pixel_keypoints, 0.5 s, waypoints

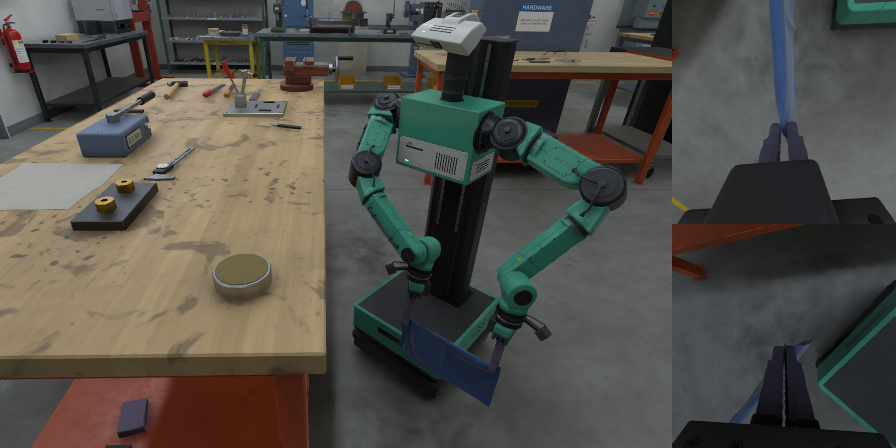R 204 282 1195, -18 93 32, 16 -30 94, 2. L 408 362 1051, -9 91 41, 62 -27 74, 8. Camera 1280, 1 -87 -49

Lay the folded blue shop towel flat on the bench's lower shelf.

R576610522566664525566660518 L664675526654725522651732527
